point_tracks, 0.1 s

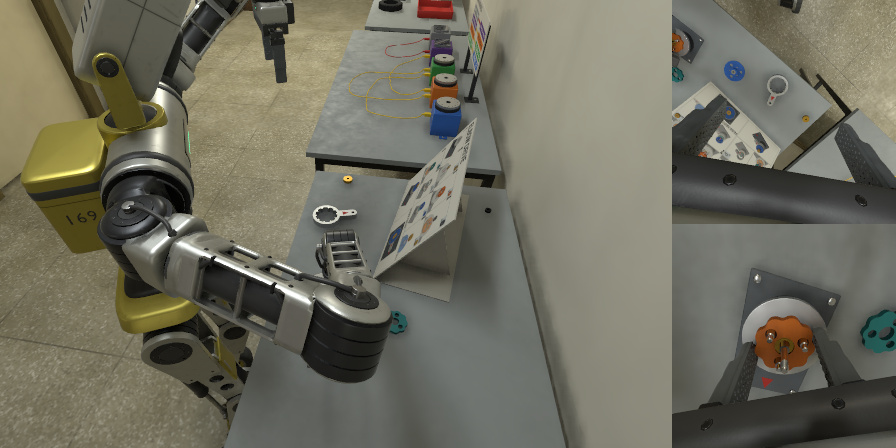R 8 190 840, 0 71 70, 94 -24 25, 56. L -125 -327 788, 0 71 70, -30 -67 68, 110. Base. Camera 786, 0 -71 -70
0: (339.0, 276.0, 0.756)
1: (321.9, 315.1, 0.831)
2: (354.7, 304.7, 0.849)
10: (266.6, -2.5, 0.704)
11: (268.1, 51.7, 0.832)
12: (280.6, 76.3, 0.744)
base: (0.000, 0.000, 0.000)

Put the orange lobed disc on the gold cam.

0: (339.0, 275.9, 0.756)
1: (318.9, 316.1, 0.829)
2: (357.6, 303.8, 0.851)
10: (266.7, -2.5, 0.704)
11: (268.2, 51.7, 0.832)
12: (280.7, 76.3, 0.744)
